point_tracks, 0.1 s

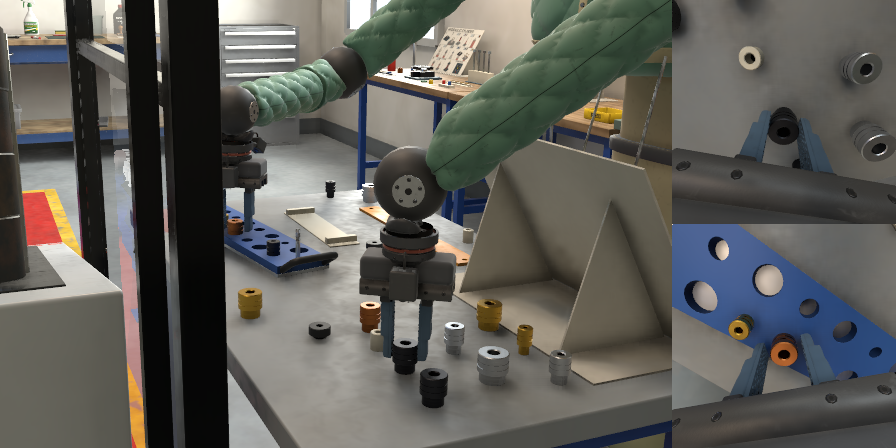R -185 -1 1572, -1 96 27, 98 7 -21, 39. L 86 153 1060, -1 96 27, 97 7 -21, 31. Base. Camera 462, 1 -96 -27
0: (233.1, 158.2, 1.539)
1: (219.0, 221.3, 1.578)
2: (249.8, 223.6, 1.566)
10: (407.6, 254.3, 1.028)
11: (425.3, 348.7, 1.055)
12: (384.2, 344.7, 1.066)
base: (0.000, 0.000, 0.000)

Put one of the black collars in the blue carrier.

0: (234.4, 140.8, 1.535)
1: (215.3, 204.2, 1.575)
2: (256.0, 207.1, 1.559)
10: (407.8, 227.5, 1.020)
11: (420.4, 323.0, 1.048)
12: (389.0, 320.1, 1.056)
